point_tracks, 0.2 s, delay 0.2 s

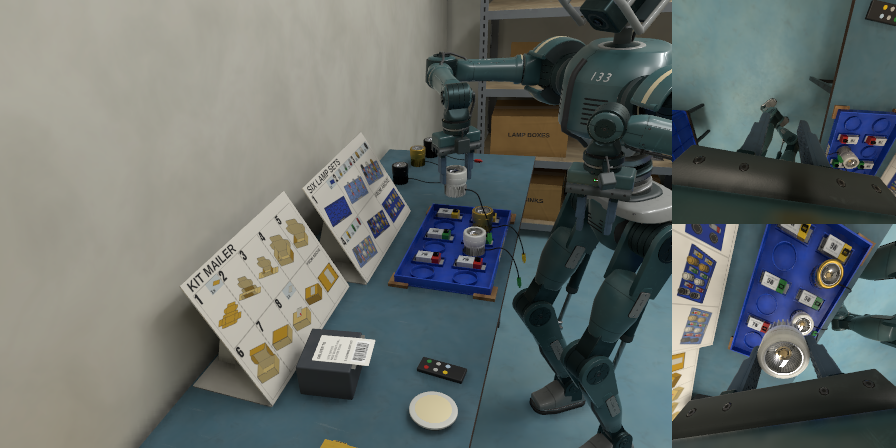R 307 -122 1388, 9 88 47, 96 -20 18, 58. L 505 3 1057, 10 88 47, -85 -17 50, 39. Base. Camera 1605, -10 -88 -47
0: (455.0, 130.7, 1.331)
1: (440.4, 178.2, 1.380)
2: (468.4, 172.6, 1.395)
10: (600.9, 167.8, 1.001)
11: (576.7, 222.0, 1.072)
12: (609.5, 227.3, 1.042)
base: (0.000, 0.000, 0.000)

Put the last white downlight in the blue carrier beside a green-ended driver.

0: (444.9, 135.5, 1.347)
1: (431.8, 182.1, 1.397)
2: (457.6, 176.9, 1.410)
10: (600.9, 167.8, 1.001)
11: (576.7, 222.0, 1.072)
12: (609.5, 227.2, 1.042)
